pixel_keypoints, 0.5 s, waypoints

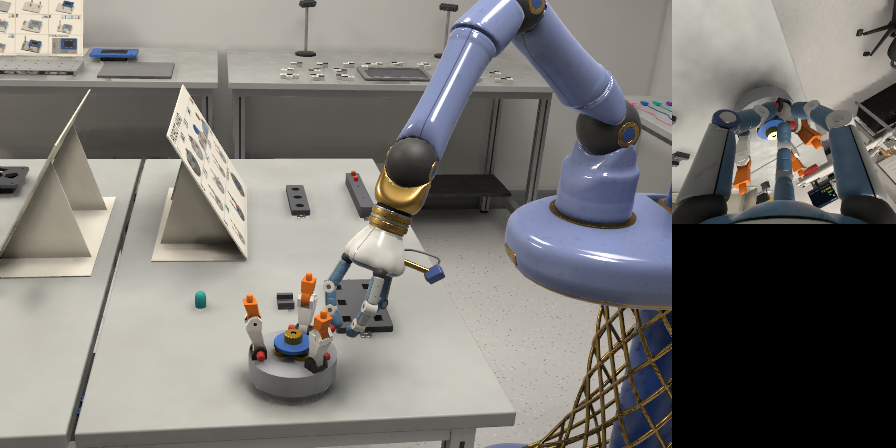R 20 146 1158, -35 93 9, -65 -18 -74, 19, tips 0 -18 147, 16 9 146, -15 9 147. Base. Camera 1526, 4 -92 -39

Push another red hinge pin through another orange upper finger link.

R545518496525634498506629495t500501499i500500500m499501500
